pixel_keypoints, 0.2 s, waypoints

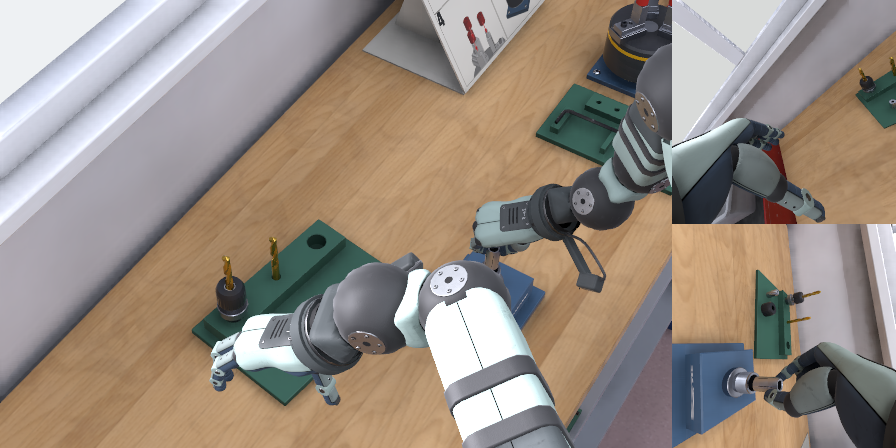R 199 31 1403, 1 30 95, -100 -5 3, 5, tips 13 28 104, 13 53 105, 5 38 53, -8 36 47. L -51 143 1028, 2 64 77, 94 26 -24, 81, tips 13 10 103, 18 -89 104, 3 -89 105, -11 -90 102. Base. Camera 1229, -1 -64 -77

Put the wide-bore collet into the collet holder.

R668496502663539502647538502t501510497i502490497m500500500r500499501 L437617500495755500394707500 B500500500
